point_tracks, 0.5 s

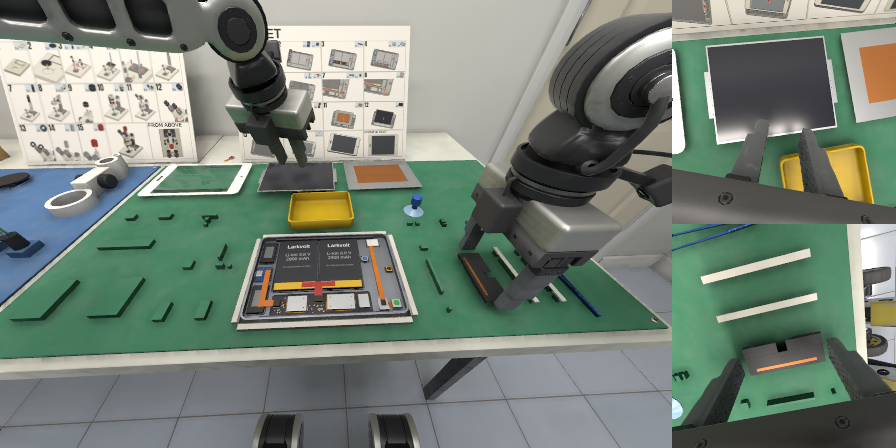R 194 56 288, 1 75 66, 4 66 -75, 81. L -81 -121 412, 12 41 90, 96 20 -22, 30. Base. Head 0 41. Camera 259, 0 -75 -66
0: (542.2, 187.2, 0.209)
1: (466.9, 238.8, 0.326)
2: (510.5, 303.4, 0.251)
10: (264.5, 97.2, 0.304)
11: (303.4, 158.9, 0.407)
12: (278.6, 155.3, 0.418)
base: (0.000, 0.000, 0.000)
head: (0.000, 0.722)

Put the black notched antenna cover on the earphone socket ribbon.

0: (538.8, 192.4, 0.213)
1: (466.6, 243.2, 0.327)
2: (506.0, 303.1, 0.257)
10: (264.4, 97.1, 0.304)
11: (303.4, 158.9, 0.407)
12: (278.6, 155.2, 0.417)
